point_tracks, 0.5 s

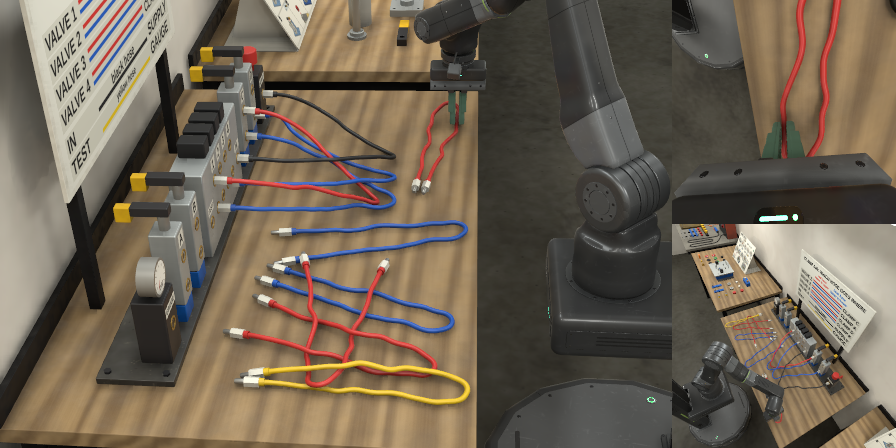R 252 -221 2167, 5 84 54, -99 -2 11, 7. Base. Camera 1025, -5 -84 -54
0: (457.1, 63.2, 2.102)
1: (462.6, 116.5, 2.165)
2: (449.5, 116.4, 2.168)
base: (0.000, 0.000, 0.000)

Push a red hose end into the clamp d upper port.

0: (457.2, 61.4, 2.099)
1: (466.5, 114.8, 2.162)
2: (446.1, 114.7, 2.167)
